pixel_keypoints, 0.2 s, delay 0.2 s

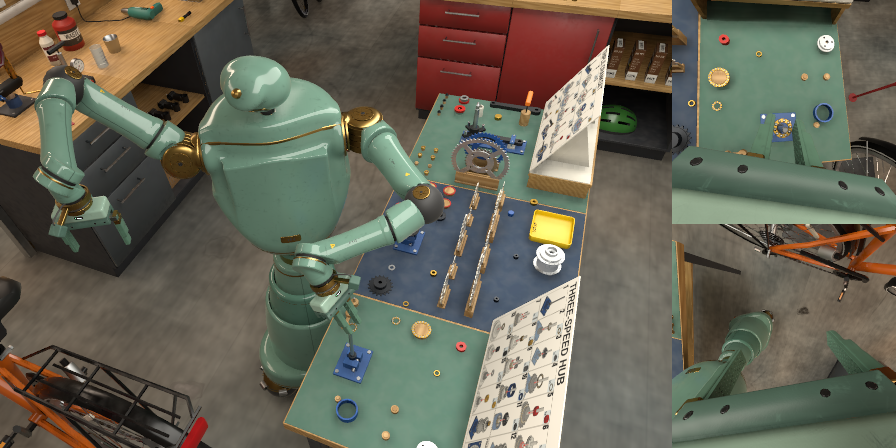R -546 42 1209, 7 68 73, -99 14 -3, 110. L 39 245 1274, 47 78 41, -60 62 -50, 25. Base. Camera 2143, -8 -68 -73

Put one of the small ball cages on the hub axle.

R243472500 L490598506508661507517644504 B500500500
